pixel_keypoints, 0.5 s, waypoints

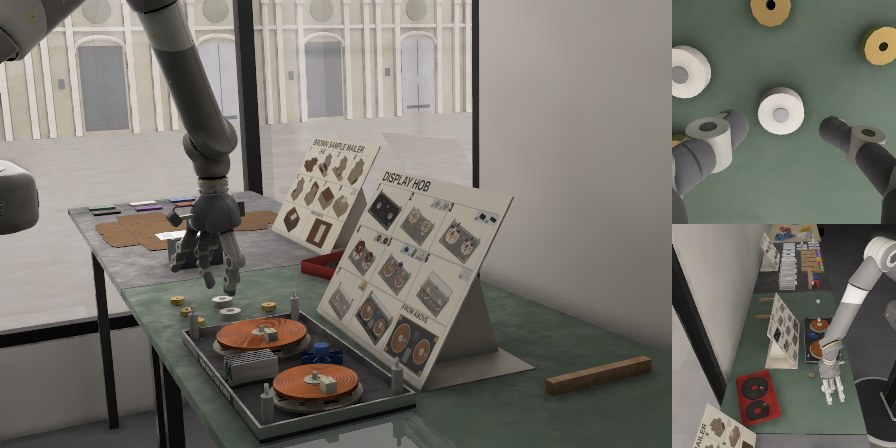R -231 112 1518, 3 98 19, -63 -12 77, 52, tips 0 -38 176, 30 124 157, 0 37 178, -30 123 159. Base. Camera 1292, -4 -98 -19

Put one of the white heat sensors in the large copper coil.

R381515504396609502375597505t500499500i500499500m500500500r500502498 B500500500
